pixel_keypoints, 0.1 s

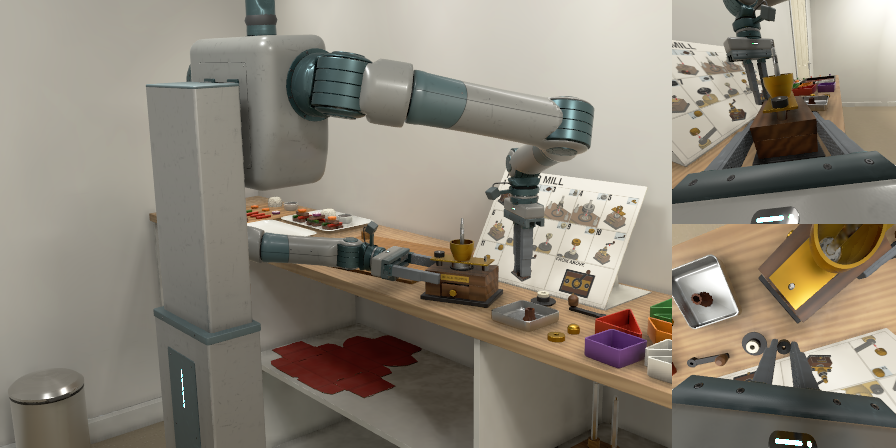R 448 109 1904, 3 97 22, -19 -21 96, 23. L 262 118 1935, 88 16 -46, -48 21 -85, 100. Base. Camera 607, -3 -97 -22

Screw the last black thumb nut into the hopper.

R683478496686553500678549492 L561557500597579502613562498 B500500500
